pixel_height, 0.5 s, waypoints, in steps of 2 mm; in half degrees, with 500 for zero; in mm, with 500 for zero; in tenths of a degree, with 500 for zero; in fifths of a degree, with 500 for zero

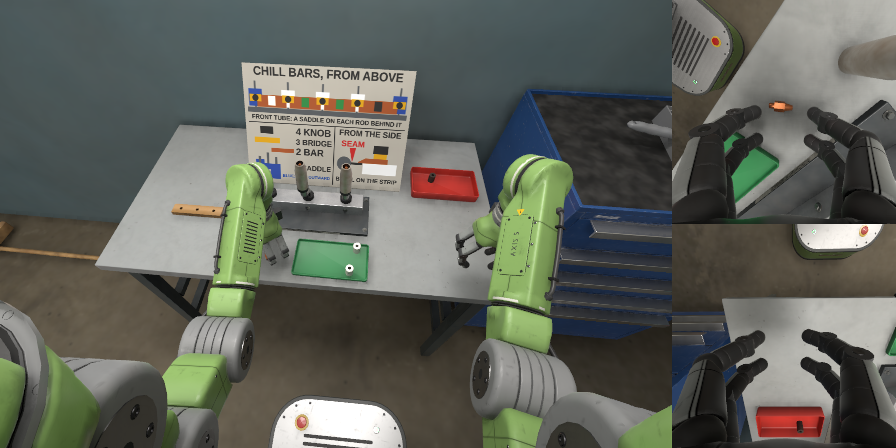R 324 621 342, 0 100 0, -100 0 8, 40, tips 18 -28 147, 18 28 147, -18 28 146, -18 -28 146. L -173 713 422, 0 100 0, -56 0 83, 50, tips 18 33 146, 18 -33 147, -18 -33 147, -18 33 146. Base. Head 5 55. Camera 1505, 0 82 57, 100 0 0

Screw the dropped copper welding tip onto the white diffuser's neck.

R477256442t500500500i500500500m500500500r500500500 L267245399500435500503t500502500i500498500m500499500r500503500 B500500500 E500500
